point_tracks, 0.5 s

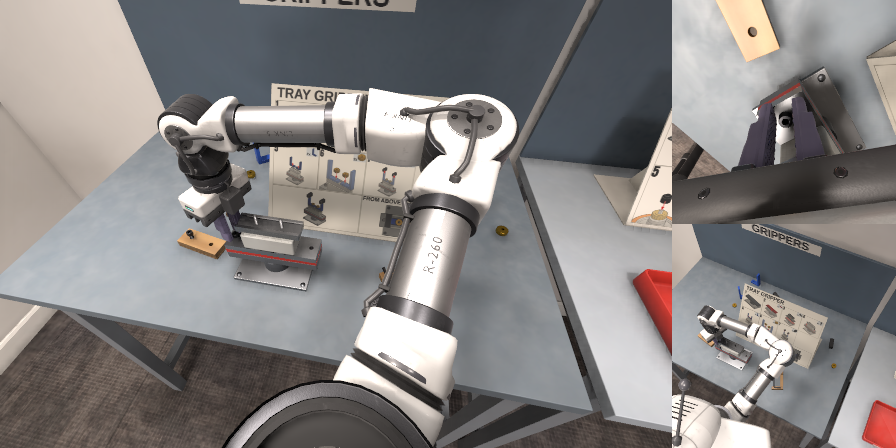R -202 12 590, 0 68 73, 51 -64 58, 17. Base. Camera 527, 0 -68 -74
0: (212.2, 181.2, 0.502)
1: (224.0, 235.6, 0.580)
2: (237.4, 223.3, 0.601)
base: (0.000, 0.000, 0.000)

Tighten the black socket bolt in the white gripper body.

0: (210.8, 183.2, 0.499)
1: (230.5, 238.2, 0.575)
2: (229.1, 224.5, 0.599)
